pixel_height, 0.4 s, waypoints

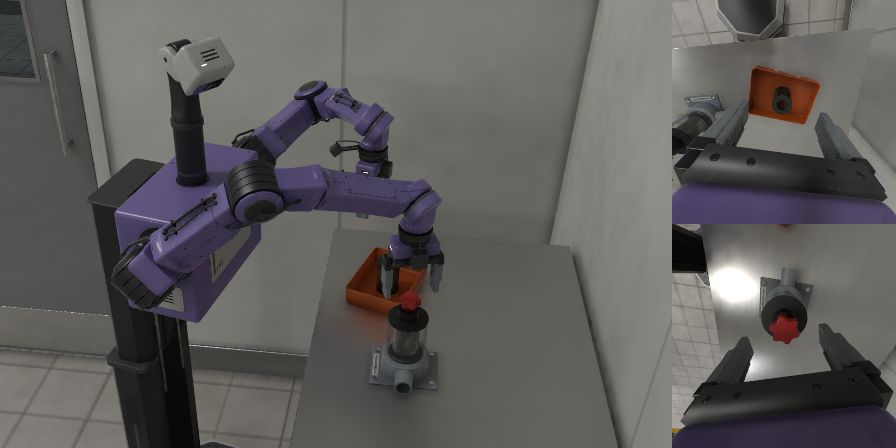R 173 1005 1297, 0 100 0, 98 0 21, 93. L 99 987 1604, 0 100 0, 37 0 93, 94. Base. Camera 1238, 1 55 84, 100 -2 0

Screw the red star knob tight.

R404286271500501500501 L369201251499500499500 B500500501
